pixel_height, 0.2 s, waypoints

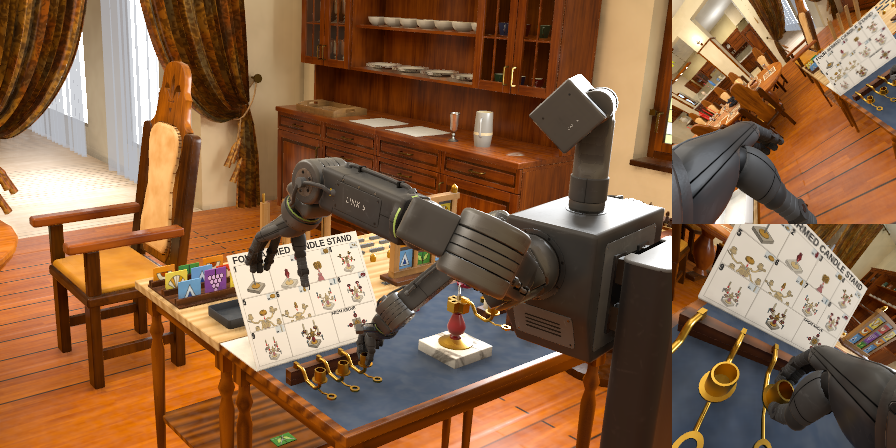R 95 851 1732, -11 99 5, -27 -8 96, 20, tips 12 23 104, 20 55 105, 5 56 104, -8 34 51, -18 33 46. L -73 443 1206, 0 100 0, 71 0 -70, 81, tips 13 10 103, 18 -89 104, 3 -90 105, -11 -90 102, -24 -88 86. Base. Camera 918, 1 28 96, 100 -3 0

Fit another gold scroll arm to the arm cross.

R365354077501500503486t502513496i499494498m500493498r500501498l500501498 L283272475 B500500500
